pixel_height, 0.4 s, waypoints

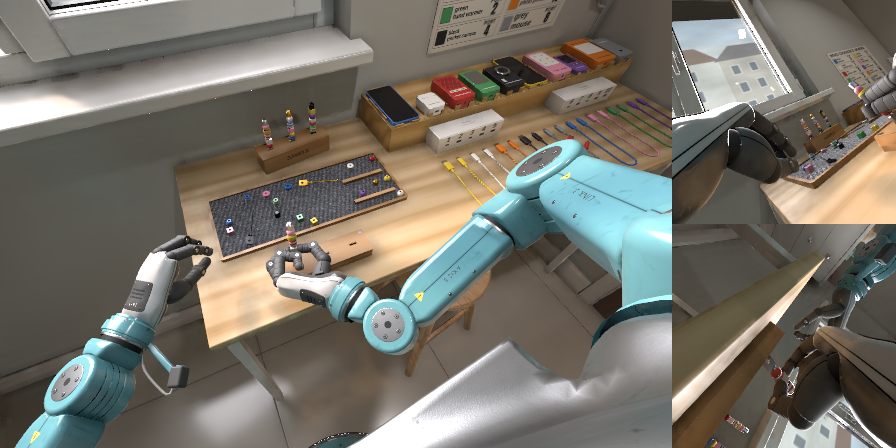R -75 465 305, -25 12 96, -97 3 -26, 1, tips 17 34 106, 19 57 108, 6 45 63. L -223 468 280, 32 59 74, 0 78 -62, 2, tips 15 -38 124, 21 -55 125, 4 -56 125. Base. Camera 523, 0 80 60, 100 0 0

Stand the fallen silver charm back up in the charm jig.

R292246059516500504499t500504498i501496498m500500500 L203256055500500500499t500500500i500499499m500501500 B500501500
